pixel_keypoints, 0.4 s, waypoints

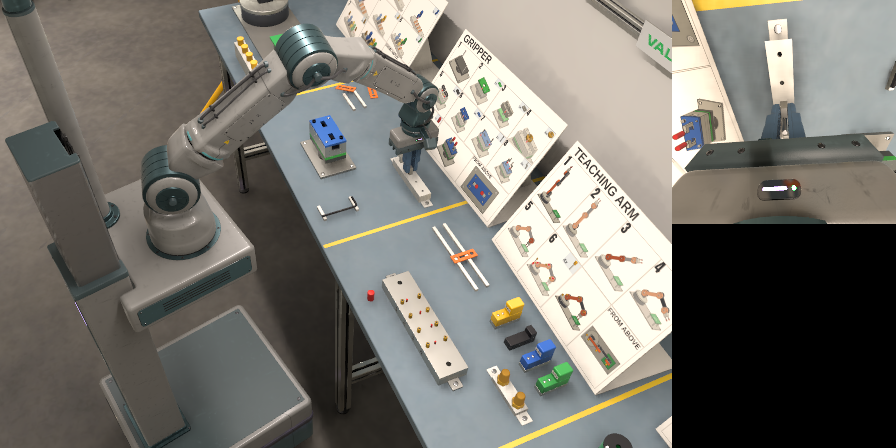R 187 -145 1643, 0 67 74, -92 29 -27, 10. Base. Camera 1160, 0 -67 -74

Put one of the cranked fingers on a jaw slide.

R578351494577405493570409495 B500500500
